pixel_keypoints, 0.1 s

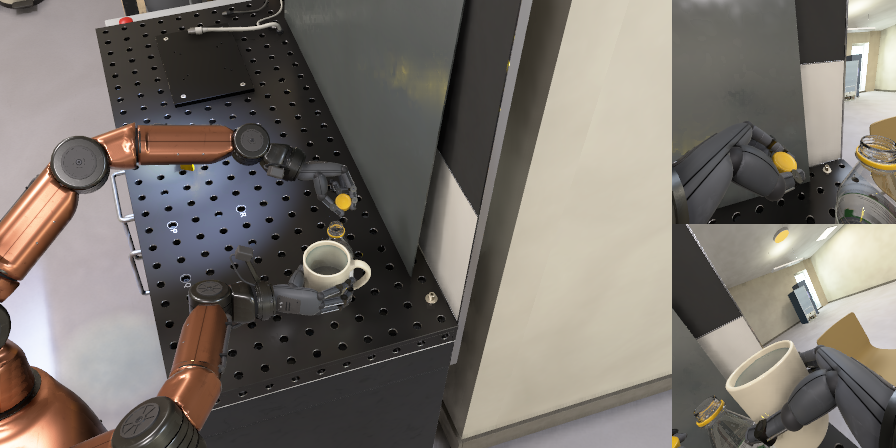R -7 86 1354, 60 -46 66, 80 44 -42, 74, tips 12 -11 102, 17 77 107, 2 73 106, -10 75 103. L 23 -32 1474, 47 88 12, -87 48 -11, 8, tips 14 -22 103, 14 -46 104, 5 -39 51, -8 -37 46. Camera 1260, 0 -66 -75

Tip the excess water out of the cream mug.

R451614495477546495513577499t499517503i500486501m501484497r501495500 L481388500507476500516469500t501472488i504518492m500501501r500500500
